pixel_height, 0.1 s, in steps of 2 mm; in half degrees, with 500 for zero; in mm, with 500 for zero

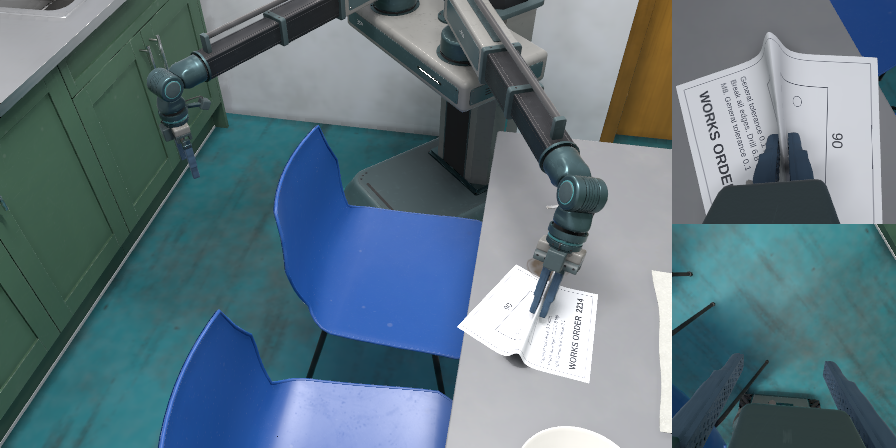R -451 1015 1263, 0 100 0, -49 0 87, 80. L 321 992 738, -25 90 -36, -82 0 57, 8. Camera 1756, -5 71 71, 100 7 0

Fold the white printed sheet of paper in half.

R188163371500500500500 L539308382500500500497
